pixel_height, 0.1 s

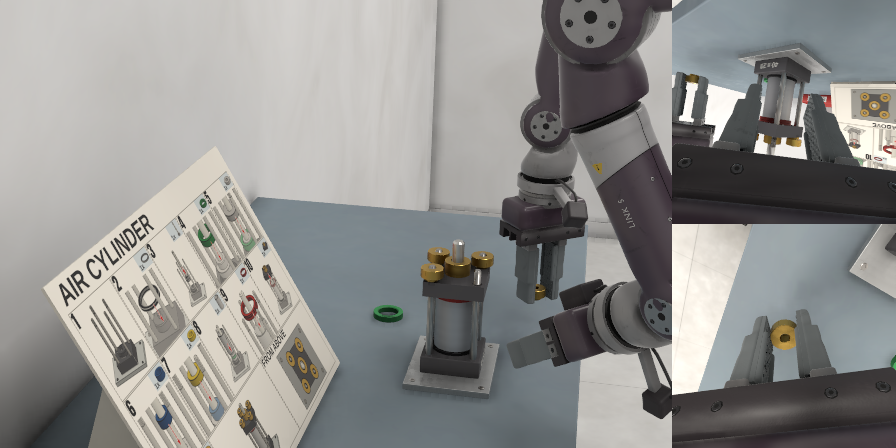R 262 574 1308, 0 100 -1, -91 0 -41, 24. L 223 545 1084, -44 57 69, -85 0 -53, 42. Base. Camera 633, 0 35 94, 100 -1 0

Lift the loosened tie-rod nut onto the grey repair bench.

R536311023500504501476 L537347088500500500500 B500500500
